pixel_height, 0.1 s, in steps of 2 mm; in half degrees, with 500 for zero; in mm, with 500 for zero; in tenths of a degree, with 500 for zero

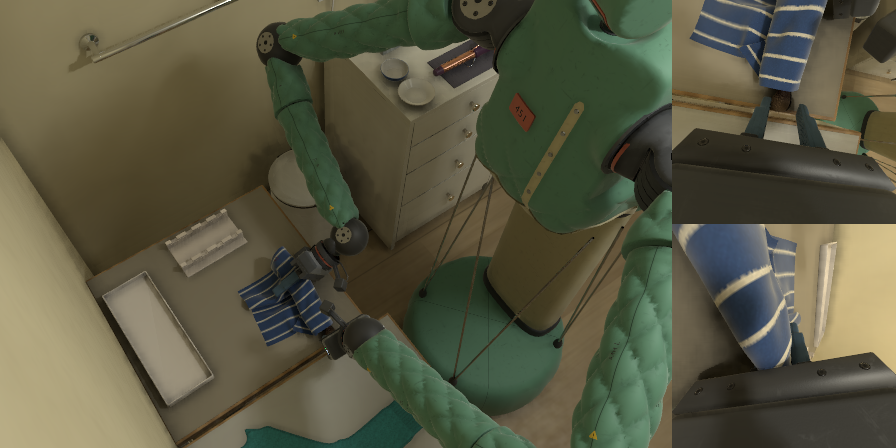R -123 1398 681, -76 50 -41, -34 -85 -39, 15. L 6 1396 570, -28 87 40, 83 1 55, 36. Base. Camera 2224, 0 85 53, 100 0 0

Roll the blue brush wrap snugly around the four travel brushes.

R280290413500500500497 L336333422499500499500 B500500500
